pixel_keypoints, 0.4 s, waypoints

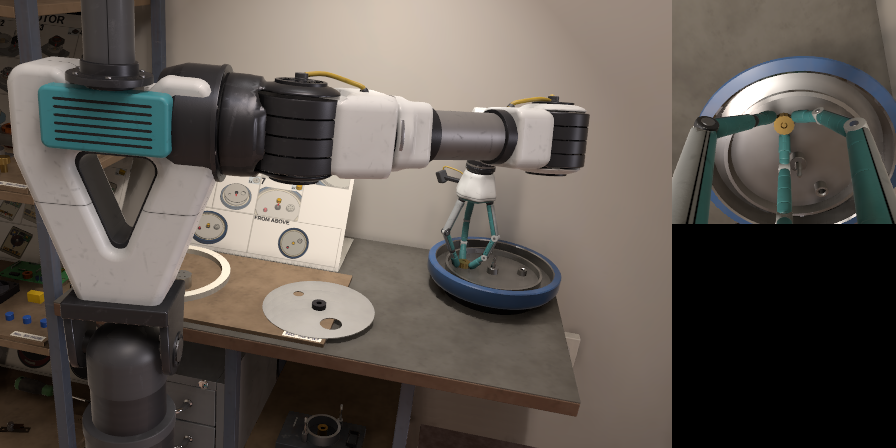R 274 79 1379, -9 92 38, 90 -9 42, 22, tips 0 -17 200, 15 8 200, -16 10 200. Base. Camera 633, 8 -92 -38

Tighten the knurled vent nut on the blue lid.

R635476500620552509632556491t500514495i483492492m516488493 B500500500
